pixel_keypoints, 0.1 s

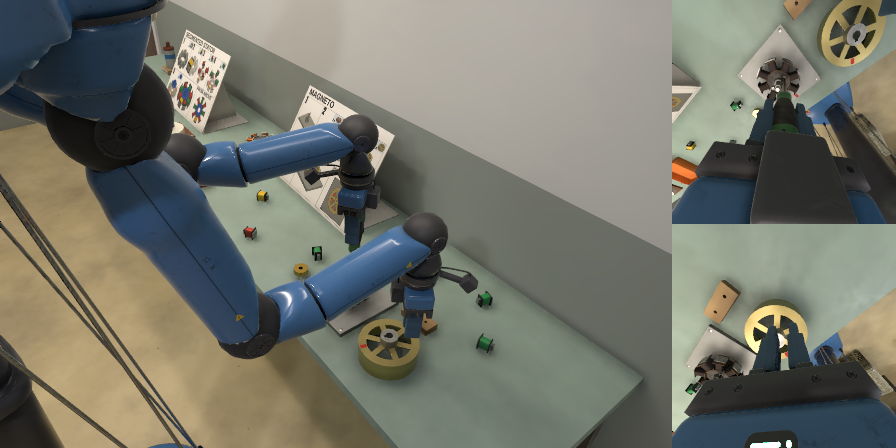R 145 197 962, -1 81 59, -2 59 -81, 16. L 39 19 1046, 0 81 59, -30 56 -77, 30. Base. Camera 836, 1 -81 -59

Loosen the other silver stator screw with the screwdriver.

R581582501 L519442503518518513516510492 B500500500
